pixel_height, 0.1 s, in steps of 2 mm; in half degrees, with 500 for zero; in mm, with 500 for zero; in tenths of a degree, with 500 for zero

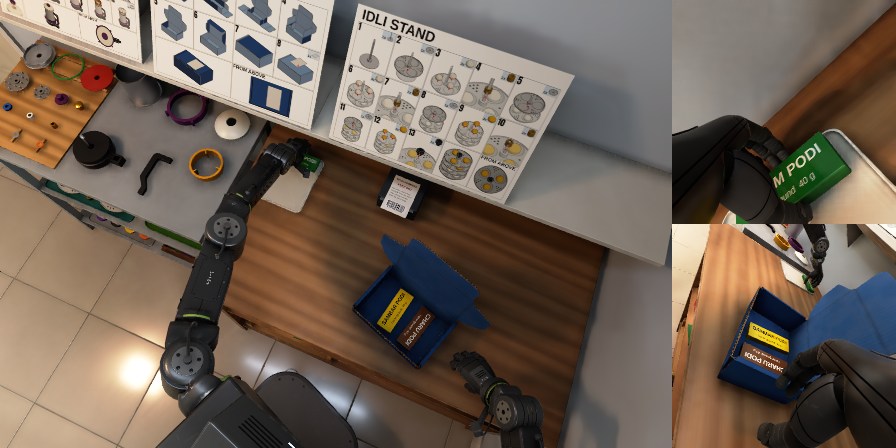R 291 1168 74, 0 100 0, -48 0 87, 35, tips 13 16 105, 18 63 105, 4 63 105, -11 63 102, -23 65 91. L -103 1304 717, 2 100 5, -39 5 -92, 42, tips 13 -13 104, 17 -67 105, 4 -68 105, -11 -66 103, -23 -66 92. Base. Camera 2122, 0 93 36, 100 0 0

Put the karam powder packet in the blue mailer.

R461375477t500499500m500500500r500499500l500500500 L302158409500500500483t500487498i500508500m500505500r500503499l500503500 B500500500
